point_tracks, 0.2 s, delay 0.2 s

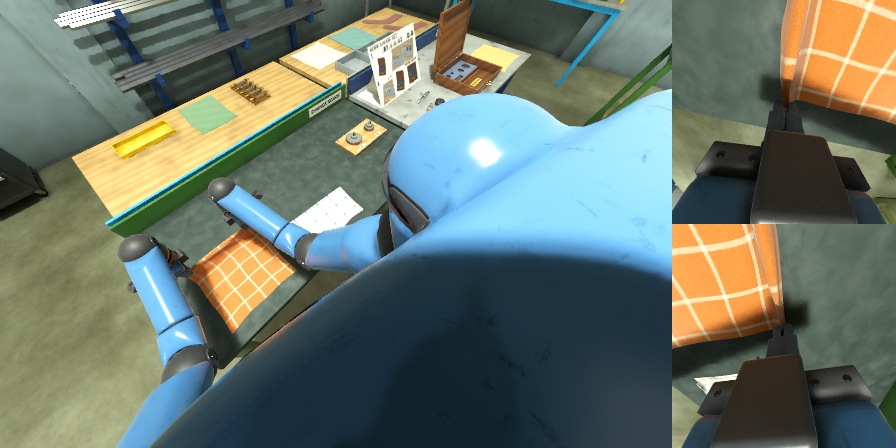R -341 3 845, -7 44 89, -74 -63 25, 2. L -502 162 752, -7 45 89, 74 63 -25, 6. Base. Camera 804, 0 -50 -87
0: (233.8, 207.9, 0.737)
1: (246.4, 225.7, 0.842)
2: (242.7, 222.1, 0.847)
10: (163.7, 260.6, 0.645)
11: (187.6, 273.9, 0.749)
12: (183.2, 268.6, 0.756)
base: (0.000, 0.000, 0.000)

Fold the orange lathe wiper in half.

0: (242.2, 214.1, 0.703)
1: (252.4, 230.1, 0.811)
2: (248.6, 226.4, 0.814)
10: (168.0, 271.5, 0.608)
11: (191.0, 281.6, 0.715)
12: (186.4, 276.3, 0.720)
